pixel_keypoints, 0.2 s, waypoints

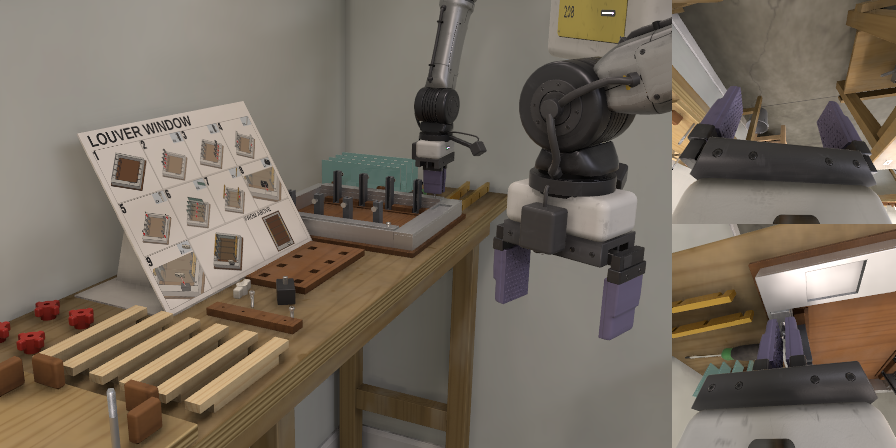R 210 -79 1633, 1 96 28, -47 25 -85, 8. L 197 68 670, 0 96 28, 66 21 -72, 94. Base. Camera 453, 0 -96 -28

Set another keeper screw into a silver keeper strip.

R598362501598443499594447502 B500500500
